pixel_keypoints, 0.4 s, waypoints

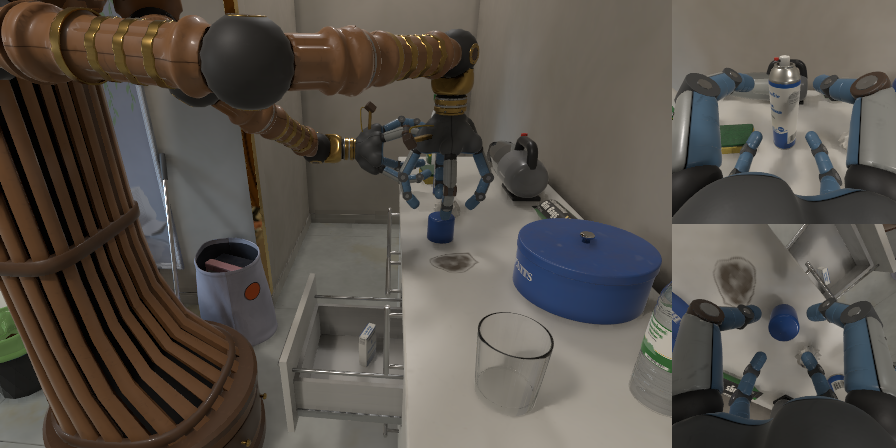R 222 -48 847, 3 91 42, 13 -42 90, 91, tips 0 -55 179, 56 0 179, 0 55 179, -55 0 179. L 229 -194 1070, 100 2 -3, -2 -34 -94, 114, tips 0 66 179, 67 0 179, 0 -67 179, -67 0 179. Camera 869, -4 -91 -42

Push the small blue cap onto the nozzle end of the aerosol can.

R607410522605505535601479508t500508500i492500500m500492500r508500500 L559393500609378521599407490t500481496i474500495m500526495r525500495
